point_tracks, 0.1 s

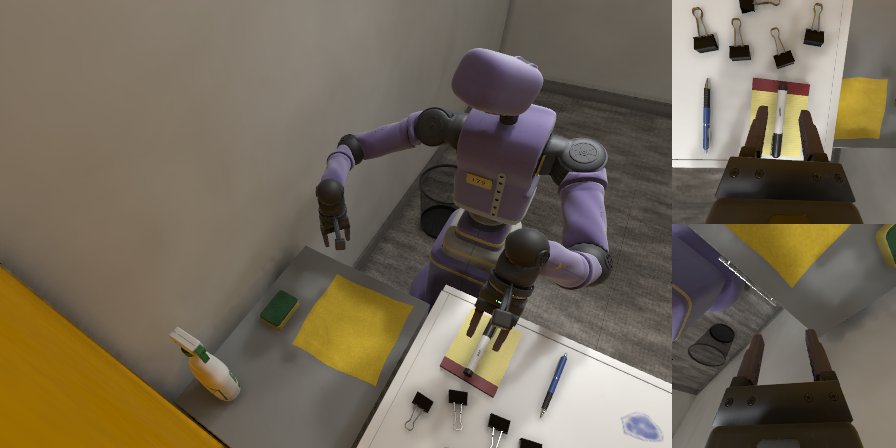R 3 41 1075, 10 66 75, -95 28 -13, 48. L 259 196 695, -22 89 40, -80 -40 44, 36. Camera 970, -9 -66 -75
0: (331.5, 207.7, 0.985)
1: (347.9, 234.5, 1.079)
2: (324.0, 241.8, 1.071)
10: (511.1, 277.9, 0.647)
11: (468.6, 327.3, 0.707)
12: (499.6, 344.0, 0.682)

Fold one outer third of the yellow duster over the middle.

0: (331.5, 208.0, 0.986)
1: (348.0, 234.8, 1.080)
2: (324.0, 242.1, 1.072)
